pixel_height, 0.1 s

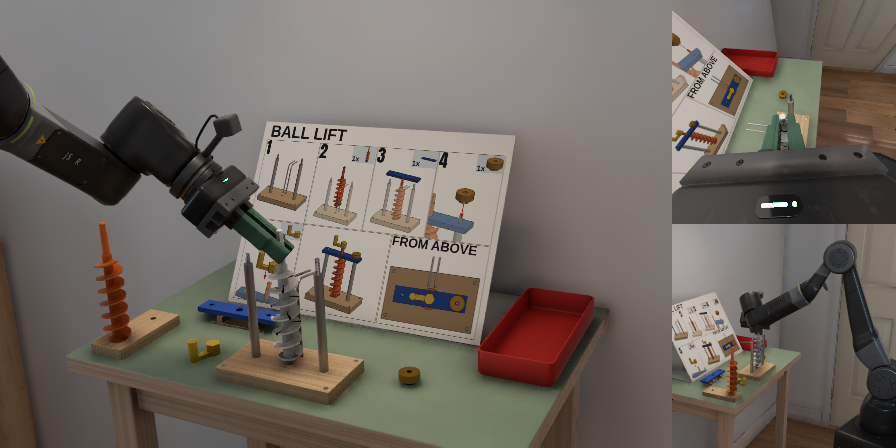R -88 355 1015, 73 66 -18, -24 0 -97, 8. Camera 531, -2 31 95, 100 5 0

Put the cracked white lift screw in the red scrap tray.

R276236194500500500492
